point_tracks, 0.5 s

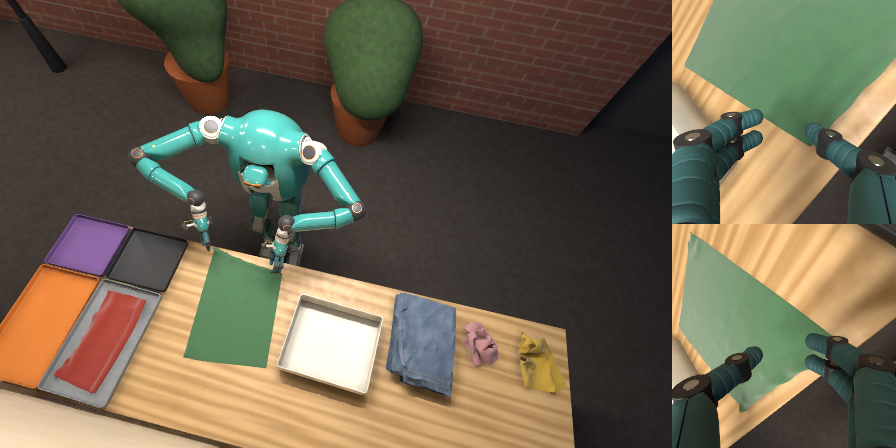R -590 96 1684, 4 88 48, -46 -41 79, 40, tips 0 -29 145, 12 28 147, -12 28 146. L -281 190 1652, -32 82 48, -37 -58 73, 40, tips 0 29 145, 12 -28 147, -12 -28 147. Base. Camera 2483, 5 -48 -87
0: (200.3, 220.9, 1.626)
1: (207.3, 247.0, 1.660)
2: (204.8, 241.0, 1.708)
3: (0.000, -0.029, 0.145)
4: (0.012, 0.028, 0.147)
5: (-0.012, 0.028, 0.146)
10: (279.0, 244.4, 1.594)
11: (270.7, 261.1, 1.674)
12: (273.9, 269.9, 1.630)
13: (0.000, 0.029, 0.145)
14: (0.012, -0.028, 0.147)
15: (-0.012, -0.028, 0.147)
base: (0.000, 0.000, 0.000)

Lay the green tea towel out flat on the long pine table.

0: (200.7, 222.7, 1.593)
1: (208.4, 248.8, 1.632)
2: (201.6, 243.6, 1.669)
4: (0.012, 0.028, 0.146)
5: (-0.012, 0.027, 0.146)
10: (275.7, 244.9, 1.561)
11: (265.8, 261.3, 1.639)
12: (271.9, 270.4, 1.605)
15: (-0.012, -0.029, 0.146)
